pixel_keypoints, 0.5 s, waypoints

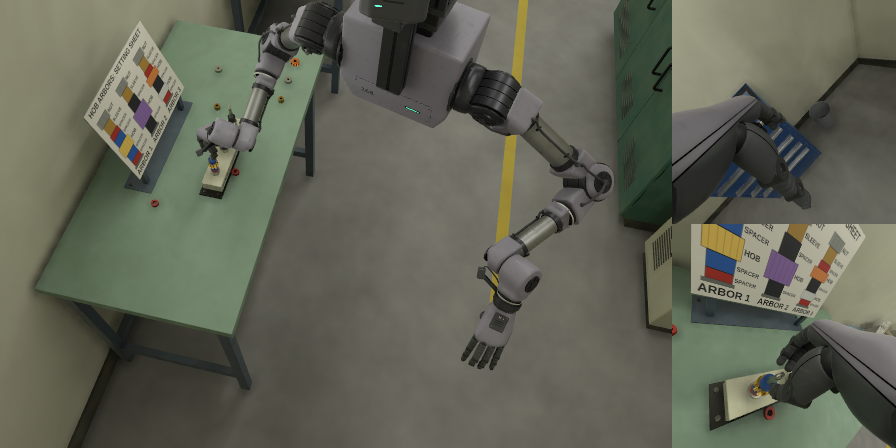R -410 -234 1868, -4 50 87, -59 -71 38, 28, tips 15 25 124, 22 68 126, 5 67 125, -12 43 56, -28 40 51. L 351 287 1430, -3 50 87, 47 -76 45, 96, tips 15 12 123, 26 -105 124, 5 -106 125, -16 -106 122, -40 -102 103. Base. Camera 1677, 3 -50 -87

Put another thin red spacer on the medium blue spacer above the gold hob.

R375350496383397494380375499t500495500i501506500m500507500r500497510l500498508 L652645500 B500500500
